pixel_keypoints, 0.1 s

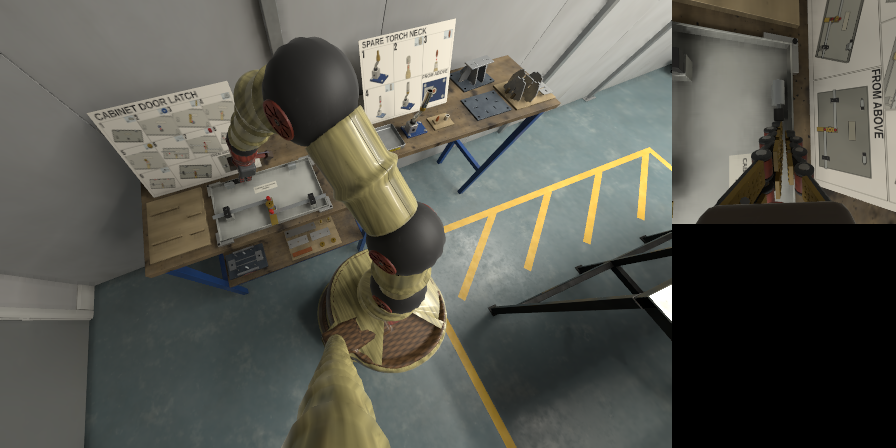R -352 -179 858, -37 16 92, -36 -93 2, 3. Base. Camera 755, 0 -40 -92

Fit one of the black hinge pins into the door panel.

R406411499409436499406423499 B500500500
